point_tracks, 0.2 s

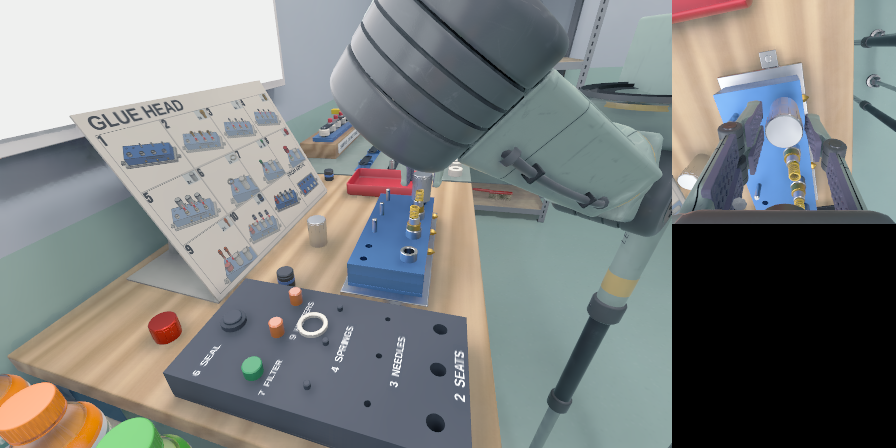R 158 -90 576, 6 87 48, 88 18 -44, 41. Base. Camera 277, -6 -87 -48
0: (427.2, 104.1, 0.518)
1: (405.3, 171.7, 0.590)
2: (438.8, 175.6, 0.563)
base: (0.000, 0.000, 0.000)

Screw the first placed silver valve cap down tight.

0: (427.4, 104.2, 0.518)
1: (405.1, 174.7, 0.577)
2: (438.6, 172.7, 0.576)
